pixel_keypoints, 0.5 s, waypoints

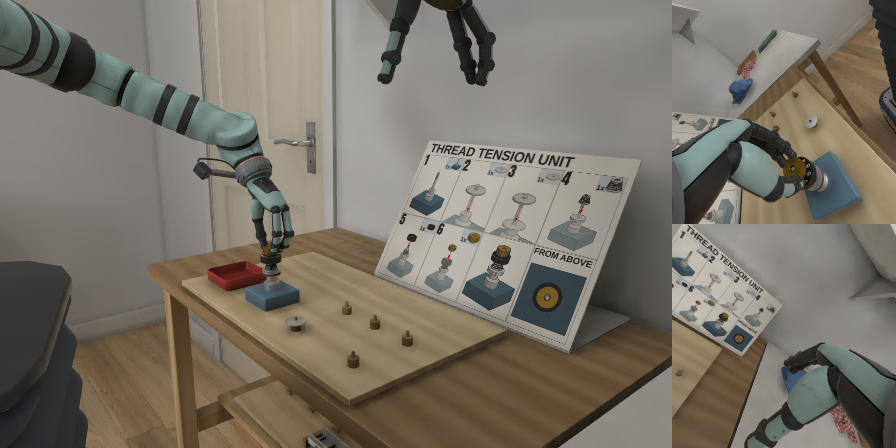R 94 -147 520, 0 97 24, 94 -9 34, 81, tips 13 -10 103, 18 89 104, 3 89 105. L -110 35 903, 0 97 24, -75 -16 64, 18, tips 13 -23 104, 21 -54 106, 6 -54 105. Base. Camera 367, -1 -97 -24

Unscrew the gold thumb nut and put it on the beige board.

R600107501 L432425501427528489440530513t502488497i498509497m500505498 B500500500
